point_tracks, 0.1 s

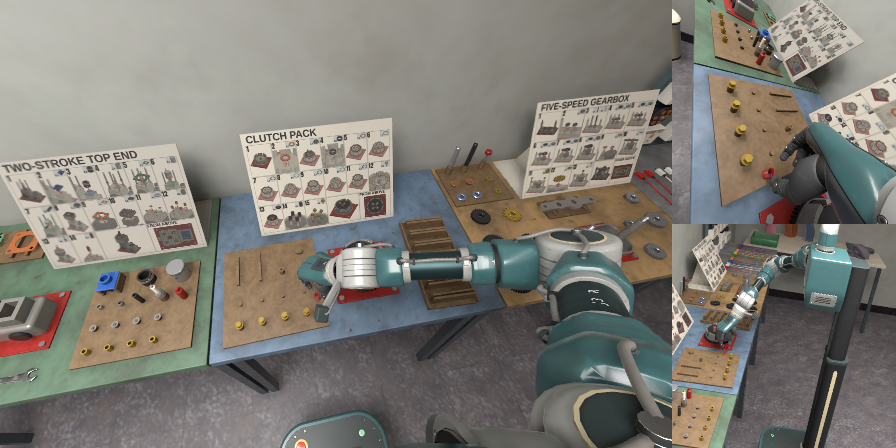R -50 161 704, 0 59 81, -84 -44 33, 13, tips 15 27 124, 15 67 126, 7 44 74, -10 40 66, -21 39 60. Base. Head -11 53. Camera 1528, 0 -60 -80
0: (311.3, 265.3, 0.607)
1: (320.4, 291.9, 0.698)
2: (309.3, 284.9, 0.709)
3: (0.015, 0.027, 0.124)
4: (0.015, 0.067, 0.126)
5: (0.007, 0.044, 0.074)
6: (-0.010, 0.040, 0.066)
7: (-0.021, 0.039, 0.060)
base: (0.000, 0.000, 0.000)
head: (-0.192, 0.924)

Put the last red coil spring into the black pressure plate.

0: (312.1, 267.7, 0.617)
1: (320.9, 293.5, 0.709)
2: (310.0, 286.6, 0.720)
3: (0.016, 0.027, 0.124)
5: (0.007, 0.043, 0.073)
6: (-0.010, 0.040, 0.065)
